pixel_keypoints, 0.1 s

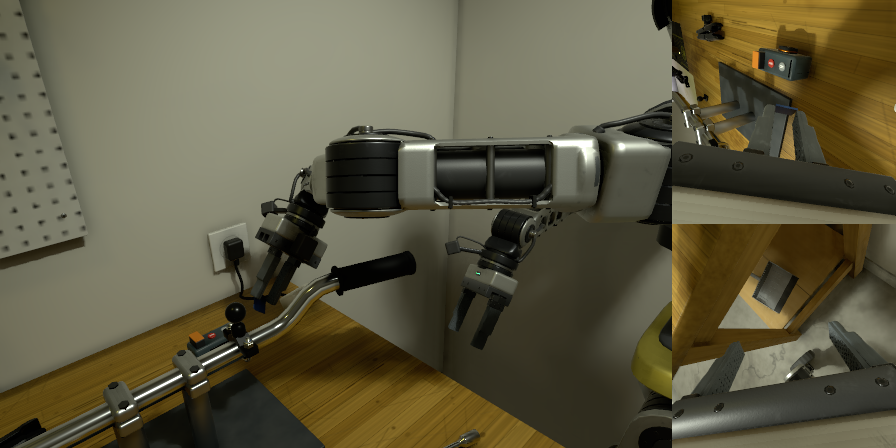R 237 197 786, -41 91 -1, -9 -3 100, 100. L -115 115 709, -44 88 -15, 64 43 64, 23. Camera 1370, -6 -93 -37

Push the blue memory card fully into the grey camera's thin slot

R655570500 L455504499429604502418598501
